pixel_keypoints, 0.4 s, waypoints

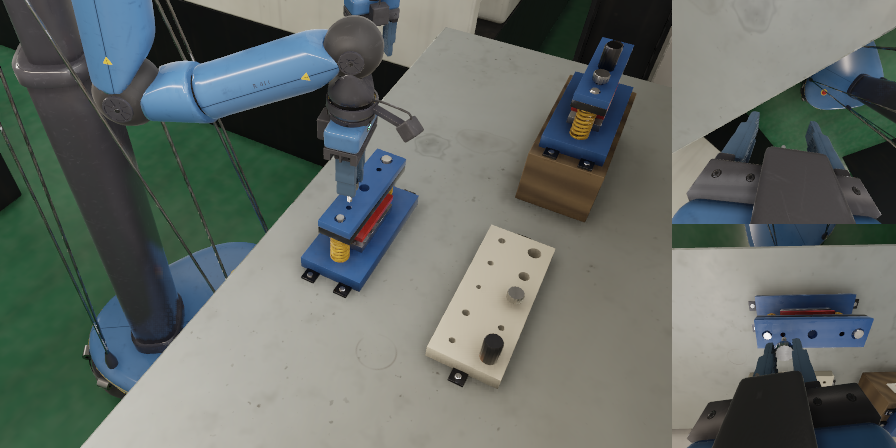R 21 -66 913, 0 68 73, 34 -69 64, 25. L 66 -342 1203, -1 68 73, -94 25 -24, 68. Base. Camera 789, 0 -69 -73

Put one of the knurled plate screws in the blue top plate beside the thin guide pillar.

R514351512508455515516435507 L535156500 B500500500
